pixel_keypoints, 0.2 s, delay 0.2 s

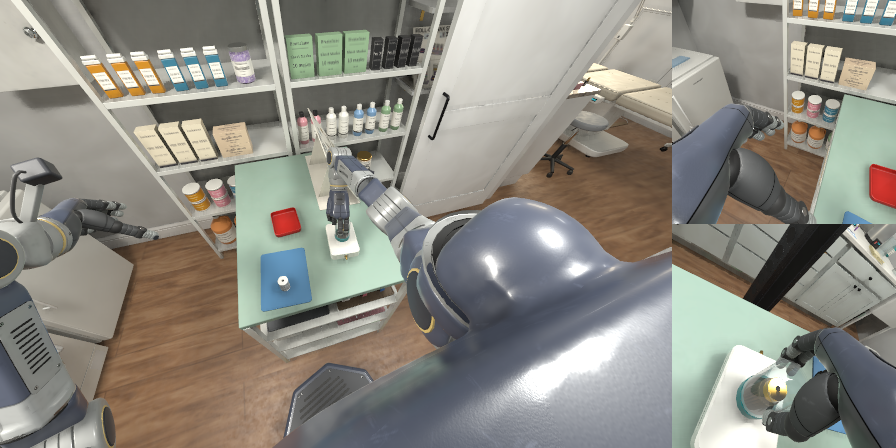R 23 4 816, -1 62 78, 0 78 -62, 49, tips 14 14 124, 24 79 125, 6 78 125, -10 43 56, -22 41 51. L -403 -5 446, 29 10 95, 84 45 -30, 96, tips 15 12 123, 21 -106 124, 4 -106 125, -13 -107 122, -28 -104 102. Base. Head -36 52. Camera 759, 0 -62 -79

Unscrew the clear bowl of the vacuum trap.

R506466501508488505503513499t500495500i500505500m500505500r500499500l500500500 L207480501315515501283476501 B500500500 E500499
